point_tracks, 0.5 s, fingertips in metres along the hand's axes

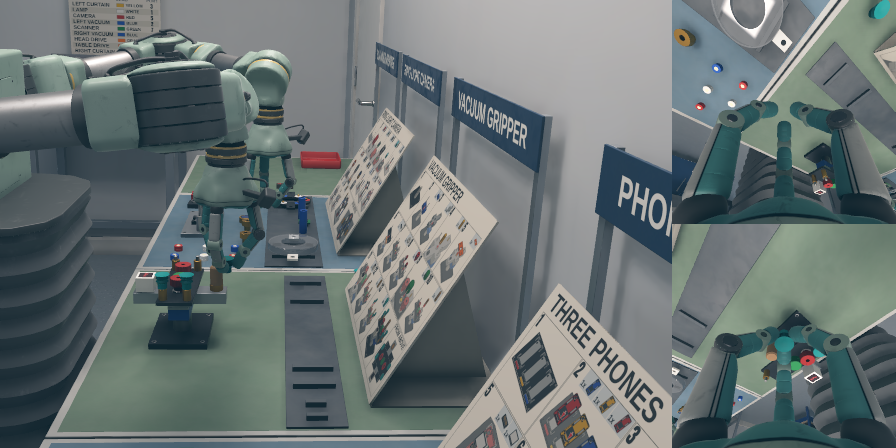R -165 55 1127, -4 96 28, -95 5 -29, 14, tips 0 -15 146, 13 8 146, -13 8 146. L -135 -48 1454, -4 96 29, 95 12 -27, 17, tips 0 17 147, 14 -8 147, -15 -8 146. Base. Camera 523, 4 -96 -28
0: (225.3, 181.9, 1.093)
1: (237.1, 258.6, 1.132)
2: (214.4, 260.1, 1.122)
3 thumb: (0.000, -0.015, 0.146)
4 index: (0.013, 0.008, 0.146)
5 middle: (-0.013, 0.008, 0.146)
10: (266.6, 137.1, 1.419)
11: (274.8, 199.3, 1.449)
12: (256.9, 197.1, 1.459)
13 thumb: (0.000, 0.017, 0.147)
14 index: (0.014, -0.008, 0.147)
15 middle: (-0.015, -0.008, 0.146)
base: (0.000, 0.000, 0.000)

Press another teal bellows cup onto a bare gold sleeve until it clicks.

0: (195.0, 160.4, 1.193)
1: (202.2, 231.6, 1.231)
2: (190.4, 233.0, 1.222)
3 thumb: (0.000, -0.007, 0.142)
4 index: (0.003, 0.002, 0.140)
5 middle: (-0.002, 0.001, 0.140)
10: (266.6, 137.1, 1.419)
11: (274.7, 199.3, 1.449)
12: (256.9, 197.1, 1.459)
13 thumb: (0.000, 0.016, 0.147)
